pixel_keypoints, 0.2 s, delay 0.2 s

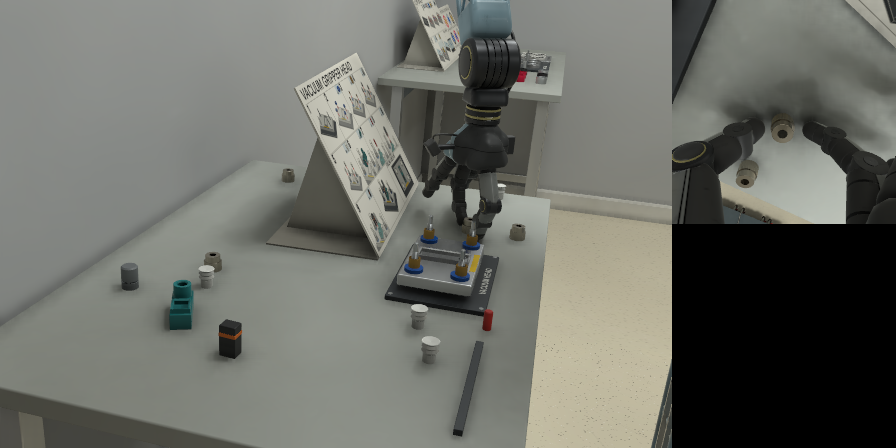R 240 -8 1364, -5 93 36, -28 -36 89, 41, tips 0 -33 175, 30 125 157, 0 31 178, -30 125 157. Base. Camera 488, 5 -93 -35

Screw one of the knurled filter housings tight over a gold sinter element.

R640396500637499507627487493t500512501i500500500m500488501r500500500 B500500500
